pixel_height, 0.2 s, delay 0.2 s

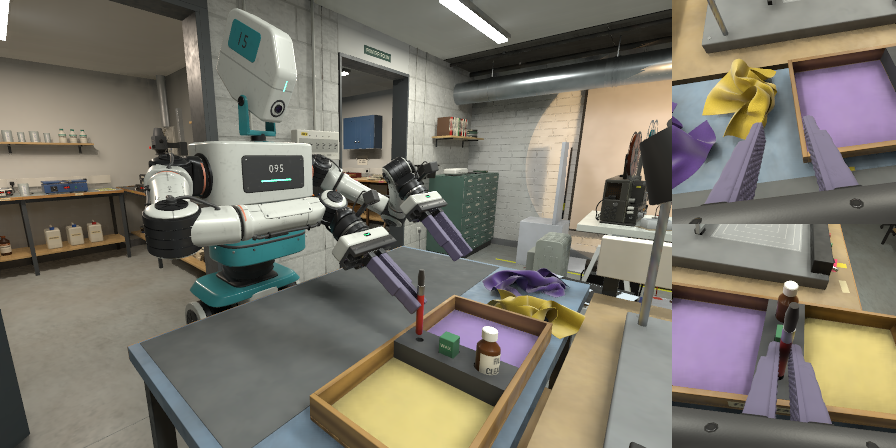R 138 255 534, 59 58 -57, -70 0 -72, 11. L 290 221 730, 51 71 -49, -70 0 -72, 43. Base. Camera 364, 0 20 98, 100 1 0

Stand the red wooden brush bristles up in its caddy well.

R414305102500500500495 L459251143 B500500500
